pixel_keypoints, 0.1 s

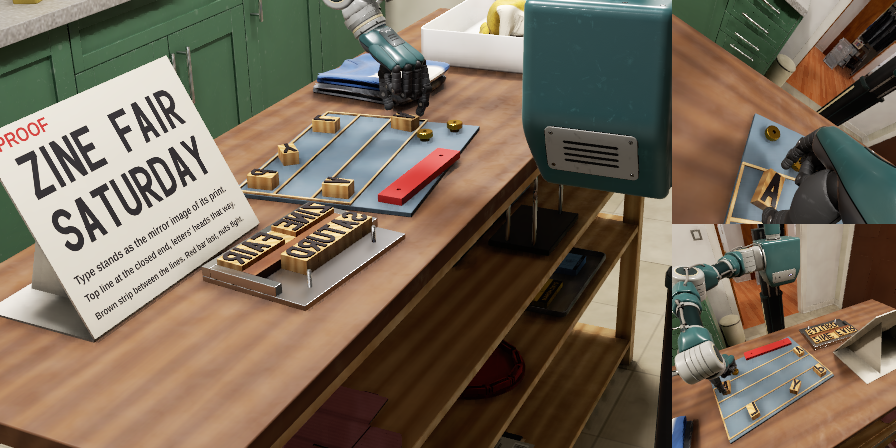R 117 -202 1916, 5 91 41, 79 22 -57, 30, tips 15 16 124, 15 78 125, 6 43 74, -10 40 66, -21 39 60. Base. Camera 664, -5 -91 -41

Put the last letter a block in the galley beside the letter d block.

R566223500554321501580329499t500500500i500500500m499500500r500500500l500500500 B500500500
